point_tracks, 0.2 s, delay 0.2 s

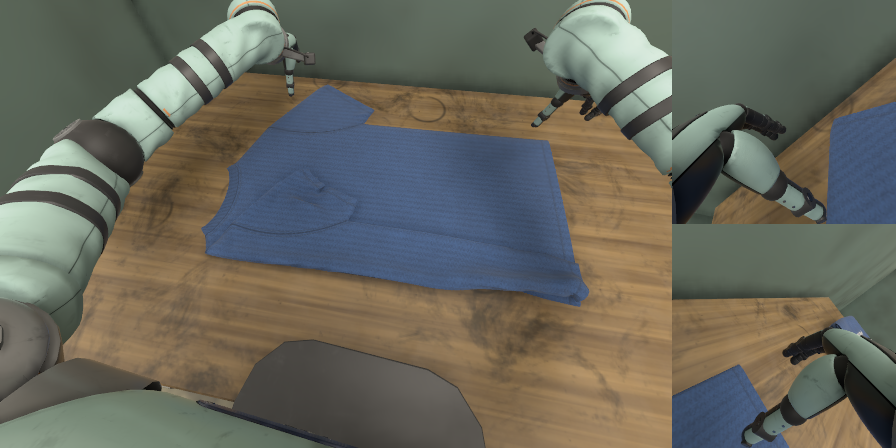R 416 -196 541, 6 40 91, 98 -21 3, 81, tips 13 -9 104, 18 86 105, 3 87 105. L -94 -332 652, 6 33 94, -6 94 -32, 81, tips 13 9 104, 18 -85 106, 4 -88 105. Base. Head 14 52. Camera 511, -4 -48 -88
0: (614.9, 55.8, 0.431)
1: (535.7, 121.5, 0.539)
2: (587.8, 110.4, 0.542)
3: (0.013, -0.009, 0.104)
4: (0.018, 0.086, 0.105)
5: (0.003, 0.087, 0.105)
10: (279.6, 19.7, 0.538)
11: (289.9, 90.9, 0.635)
12: (294.8, 55.3, 0.668)
13: (0.013, 0.009, 0.104)
14: (0.018, -0.085, 0.106)
15: (0.004, -0.088, 0.105)
base: (0.000, 0.000, 0.000)
head: (0.243, 0.908)

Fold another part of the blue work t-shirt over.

0: (591.5, 66.8, 0.464)
1: (522.2, 124.8, 0.574)
2: (569.7, 117.8, 0.574)
3: (0.013, -0.001, 0.106)
4: (0.018, 0.083, 0.106)
5: (0.003, 0.085, 0.106)
10: (305.6, 22.1, 0.558)
11: (311.9, 90.7, 0.652)
12: (313.8, 61.3, 0.686)
13: (0.013, 0.005, 0.104)
14: (0.018, -0.083, 0.105)
15: (0.004, -0.083, 0.105)
head: (0.242, 0.908)
